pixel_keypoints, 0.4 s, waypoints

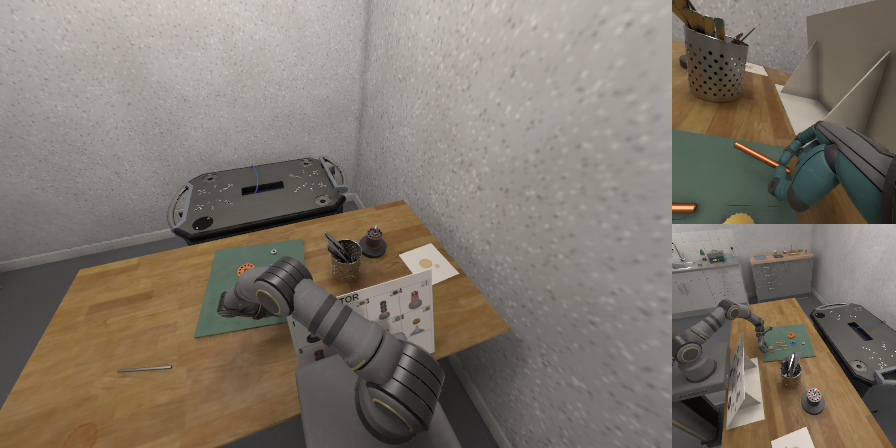R -163 297 795, 16 35 92, 96 17 -23, 0, tips 15 31 90, 16 46 92, 6 38 53. Base. Camera 817, 0 -71 -71

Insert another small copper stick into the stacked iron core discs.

R441610480452612482458613483t501505498i501495498m500500500 B500500500
